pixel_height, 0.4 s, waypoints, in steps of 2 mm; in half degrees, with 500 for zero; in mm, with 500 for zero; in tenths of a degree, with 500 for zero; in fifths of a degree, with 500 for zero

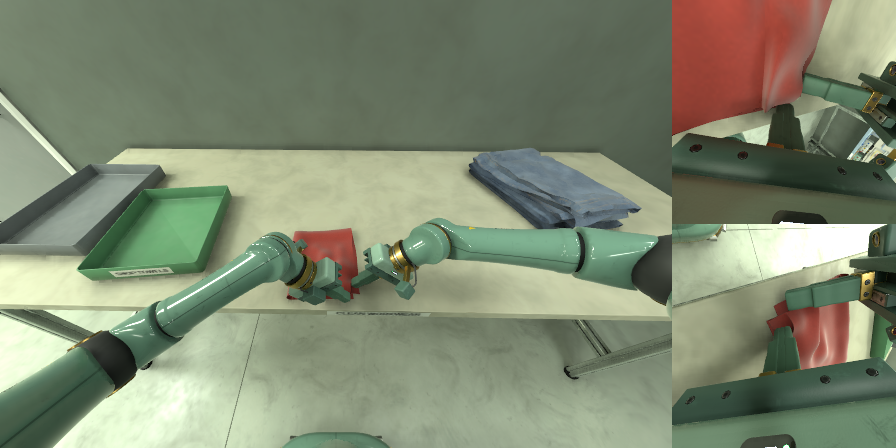R 52 490 281, -67 74 -1, -74 -67 0, 0. L 19 491 244, 66 75 0, 75 -66 0, 0. Base. Head 0 46. Camera 1308, 0 72 70, 100 0 0

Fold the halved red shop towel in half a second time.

R356282407500500499501 L345296407499500500500 B500500500 E500500
